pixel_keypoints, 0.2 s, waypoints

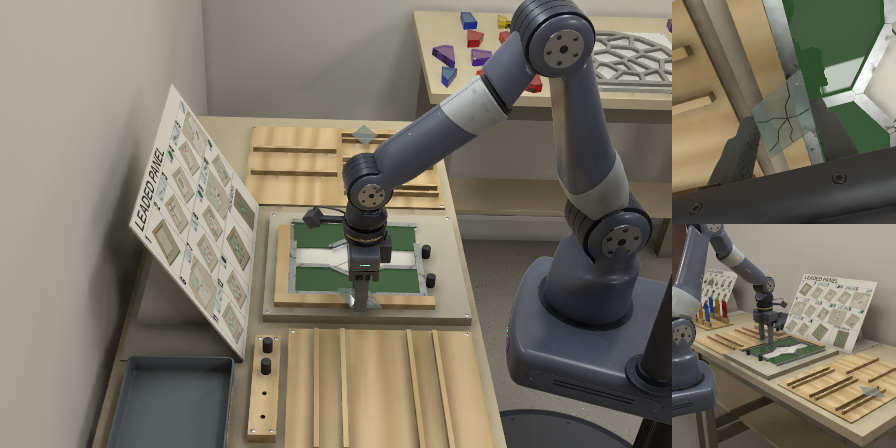R 39 115 1429, -4 80 60, -2 -60 80, 47. Base. Camera 966, 4 -80 -60

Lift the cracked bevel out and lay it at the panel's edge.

R526517500523627496521578504 B500500500
